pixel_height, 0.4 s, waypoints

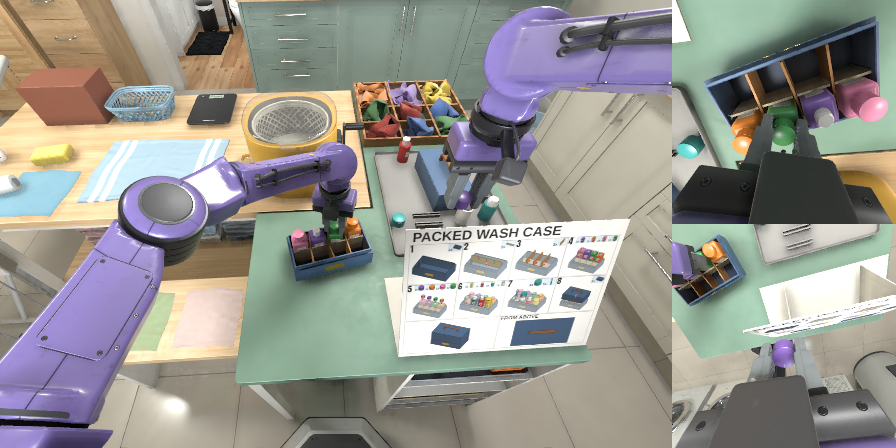R 199 350 326, 0 100 0, 100 0 0, 27. L -3 612 471, 0 100 -1, -97 0 23, 27. Base. Head 0 52. Camera 703, 0 79 62, 100 0 0

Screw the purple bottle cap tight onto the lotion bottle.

R462197352500500500473 L334225089501534500495 B500500501 E500500
